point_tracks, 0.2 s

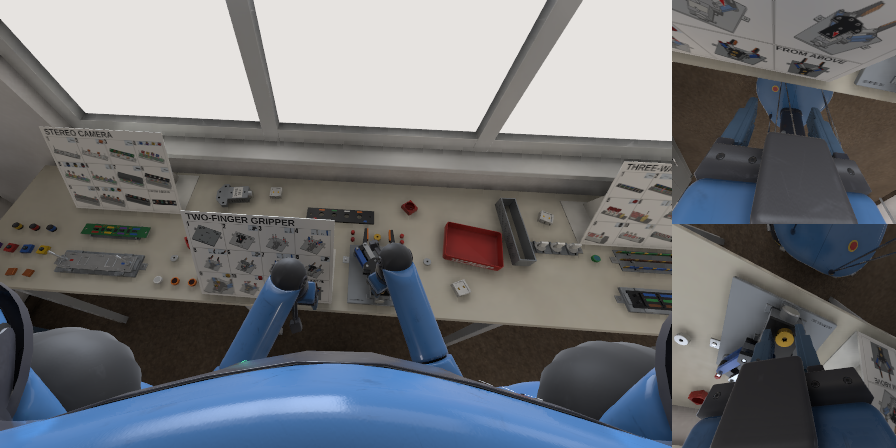R 136 195 827, 0 51 86, -85 45 -27, 32. L -101 224 781, 0 51 86, 100 6 -3, 72. Base. Camera 886, 0 -51 -86
0: (386.9, 273.8, 0.724)
1: (387.2, 283.6, 0.834)
2: (373.3, 292.5, 0.820)
10: (294.1, 289.0, 0.678)
11: (315.6, 303.2, 0.779)
12: (283.3, 300.9, 0.783)
base: (0.000, 0.000, 0.000)

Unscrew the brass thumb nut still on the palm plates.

0: (386.8, 273.7, 0.723)
1: (385.2, 284.8, 0.831)
2: (375.3, 291.1, 0.821)
